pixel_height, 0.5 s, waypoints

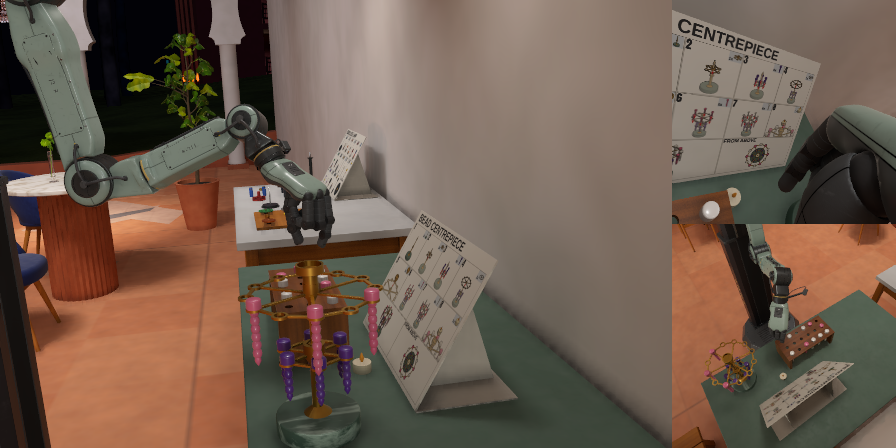R -69 329 1258, 2 100 -2, 82 -3 -58, 22, tips 20 28 148, 20 85 150, 8 52 90, -13 48 79. Camera 594, -1 23 97, 100 5 0

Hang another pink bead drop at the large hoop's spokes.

R323263178501500500501t500500500i500500500m500500500r500500500
